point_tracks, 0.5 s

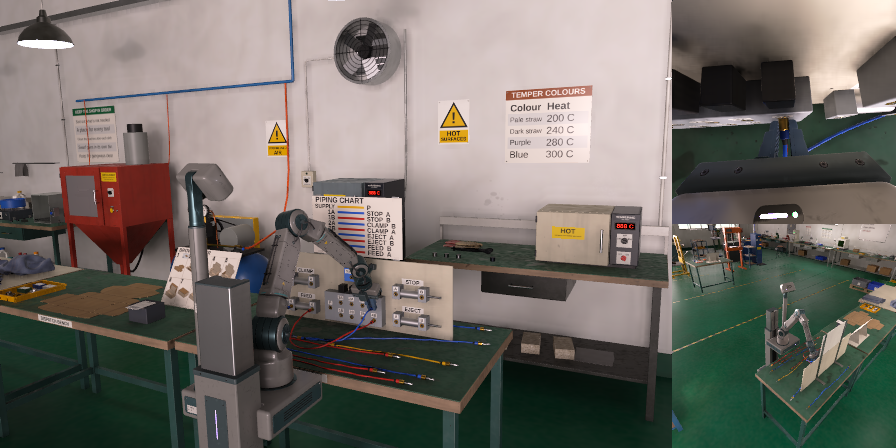R 147 337 2266, 27 78 57, 87 4 -48, 14. Base. Camera 1625, -3 -99 -16
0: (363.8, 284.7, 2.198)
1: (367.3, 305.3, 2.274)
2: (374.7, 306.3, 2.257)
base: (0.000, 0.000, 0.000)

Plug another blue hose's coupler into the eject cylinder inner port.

0: (363.4, 284.7, 2.197)
1: (365.0, 305.1, 2.277)
2: (376.2, 306.5, 2.252)
